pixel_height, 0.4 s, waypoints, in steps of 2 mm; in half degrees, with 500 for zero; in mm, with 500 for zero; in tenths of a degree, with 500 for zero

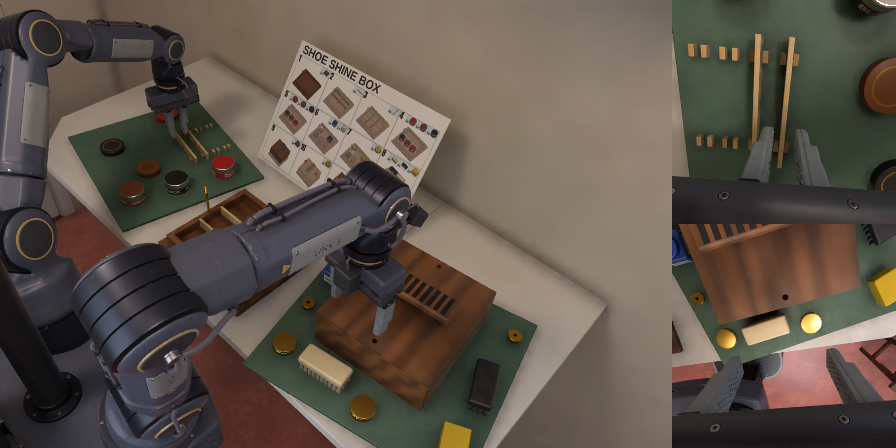R 72 701 525, 0 100 0, 68 0 -73, 80. L -337 869 1168, 1 100 0, -82 0 -57, 20. Base. Camera 1825, 4 71 70, 100 -5 0

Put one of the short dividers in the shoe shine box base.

R358306562 L177129476500499500500 B500500500
